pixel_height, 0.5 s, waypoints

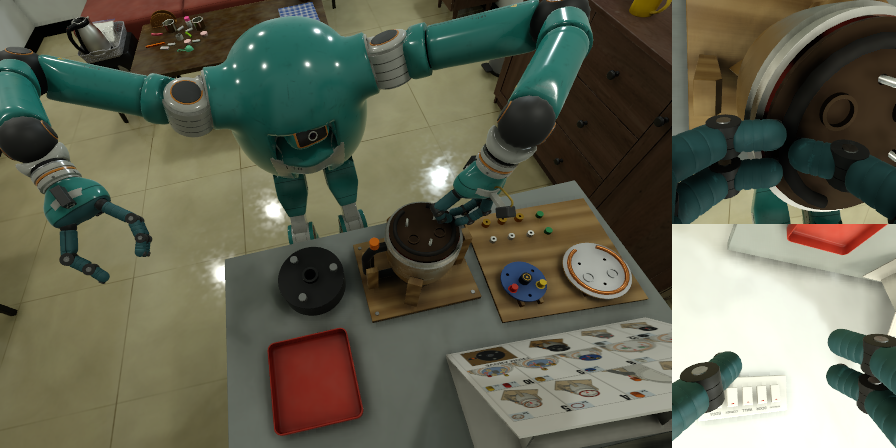R -398 462 246, 53 54 -66, 78 0 62, 50, tips 0 -34 146, 12 33 147, -12 33 147. L 159 592 366, -30 95 -8, -91 -31 -26, 2, tips 0 11 130, 12 -7 130, -12 -8 130. Base. Camera 784, -9 84 53, 99 11 0

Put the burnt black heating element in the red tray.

R120260322500500500499t500500500i500500500m500500500 L454206239499499503498t500478479i500516489m500517489 B500500500
